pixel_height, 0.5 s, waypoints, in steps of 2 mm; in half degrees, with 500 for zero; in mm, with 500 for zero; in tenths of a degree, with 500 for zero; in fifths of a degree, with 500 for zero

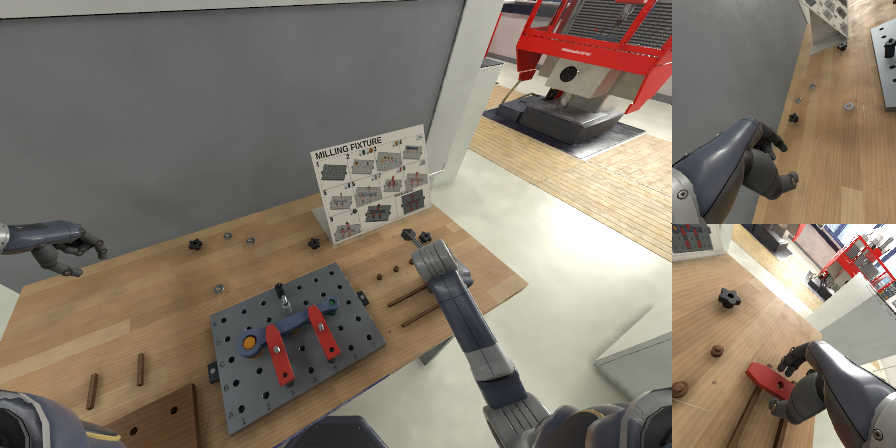R 286 600 348, 0 100 0, 89 0 46, 41, tips 15 19 124, 24 74 125, 7 75 125, -10 40 66, -21 39 59. L -544 447 315, 0 100 0, -43 0 -90, 20, tips 15 -22 124, 15 -71 126, 6 -43 74, -10 -40 66, -21 -39 59. Base. Head 0 46. Camera 1481, 0 72 70, 100 0 0

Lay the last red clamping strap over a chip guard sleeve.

R439285438501500500491t500505500i500496500m500495500r500500500l500500500 L088262517499501500499t500500500i500500500m500500500r500500500l499500500 B500501500
